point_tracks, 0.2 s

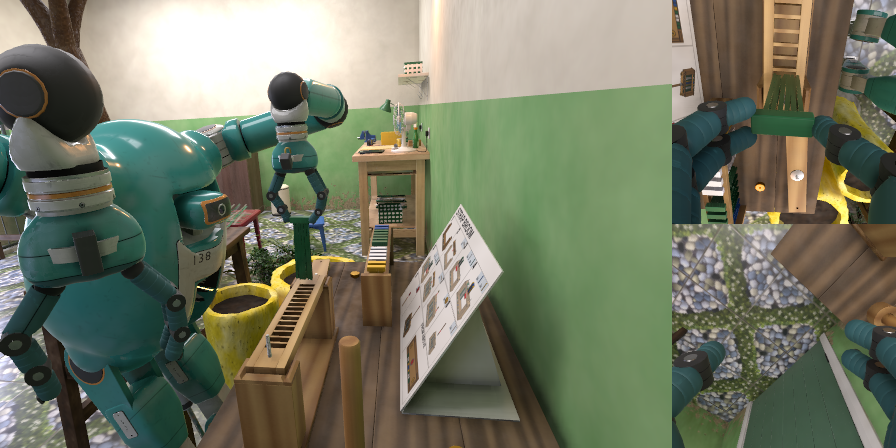R -207 127 365, 5 96 28, 81 -21 55, 84, tips 0 -51 145, 12 50 147, -12 50 147. L -72 -18 788, 7 96 27, -99 2 16, 38, tips 0 27 145, 12 -28 147, -12 -27 147. Base. Camera 504, -6 -96 -28
0: (82.5, 237.1, 0.331)
1: (44.8, 383.6, 0.336)
2: (170.5, 339.1, 0.393)
3: (0.000, -0.051, 0.145)
4: (0.012, 0.050, 0.147)
5: (-0.012, 0.050, 0.147)
10: (293.1, 153.7, 0.756)
11: (285.2, 214.3, 0.793)
12: (313.1, 213.4, 0.784)
13: (0.000, 0.027, 0.145)
14: (0.012, -0.028, 0.147)
15: (-0.012, -0.027, 0.147)
base: (0.000, 0.000, 0.000)

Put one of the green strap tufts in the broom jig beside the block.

0: (82.7, 237.0, 0.331)
1: (44.7, 383.7, 0.336)
2: (171.0, 339.0, 0.393)
4: (0.012, 0.050, 0.146)
5: (-0.012, 0.051, 0.146)
10: (293.8, 157.6, 0.758)
11: (289.9, 217.8, 0.794)
12: (310.6, 217.0, 0.787)
13: (0.000, 0.018, 0.142)
14: (0.012, -0.019, 0.145)
15: (-0.012, -0.019, 0.145)
